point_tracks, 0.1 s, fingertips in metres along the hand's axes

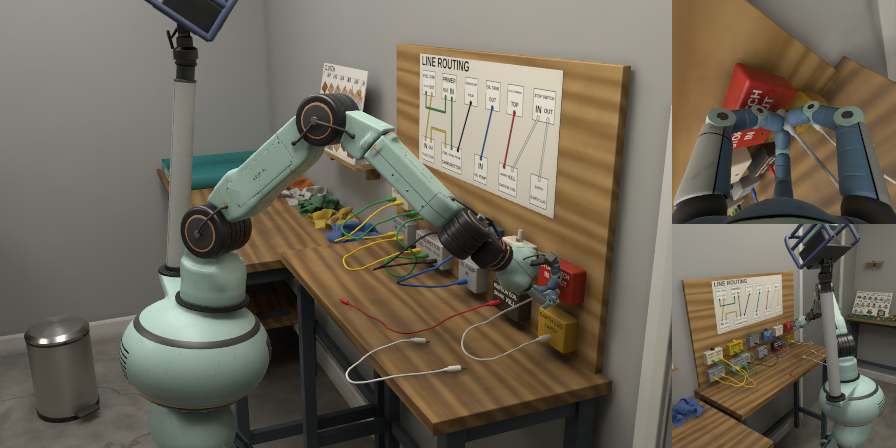R 431 136 1414, 78 47 42, -54 84 6, 7, tips 0 -9 129, 12 5 132, -12 5 132. Base. Camera 714, -2 -96 -29
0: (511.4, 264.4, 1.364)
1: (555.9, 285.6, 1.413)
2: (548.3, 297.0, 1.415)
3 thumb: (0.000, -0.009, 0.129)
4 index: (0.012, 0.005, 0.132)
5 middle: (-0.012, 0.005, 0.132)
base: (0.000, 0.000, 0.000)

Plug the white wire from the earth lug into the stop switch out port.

0: (512.8, 264.3, 1.364)
1: (556.3, 287.0, 1.414)
2: (550.7, 295.4, 1.415)
3 thumb: (0.000, -0.008, 0.129)
4 index: (0.000, 0.001, 0.124)
5 middle: (0.000, 0.000, 0.124)
